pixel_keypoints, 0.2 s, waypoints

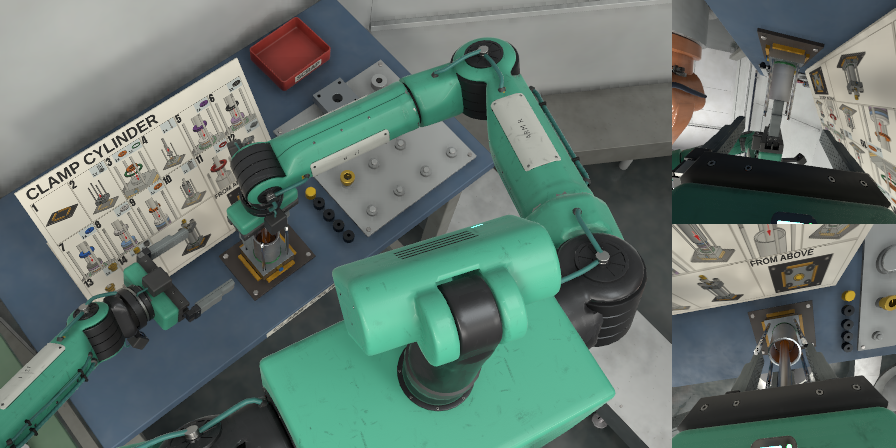R -121 12 1452, -3 42 91, 77 -56 29, 61. L -218 61 1396, 72 -50 49, -67 -68 29, 110. Base. Camera 1436, 4 -42 -91

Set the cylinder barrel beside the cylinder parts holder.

R426463503410530503447490503 L308613500344514500393595500 B500501500
